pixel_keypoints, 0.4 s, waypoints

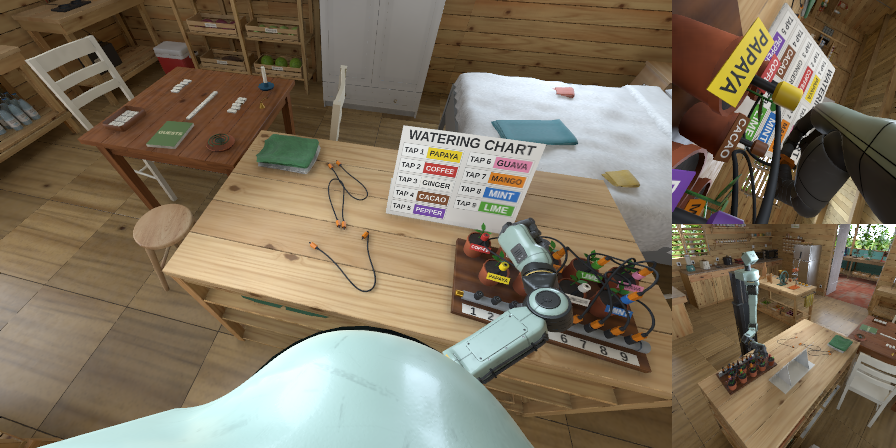R 534 20 736, 77 -37 52, -61 -67 43, 1, tips 21 40 129, 26 67 131, 8 54 76, -13 52 67. Base. Camera 1575, 0 -61 -79

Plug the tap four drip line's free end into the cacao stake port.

R673540505694515507690511502t503513495i501489495m500499501r500500500 B500500500
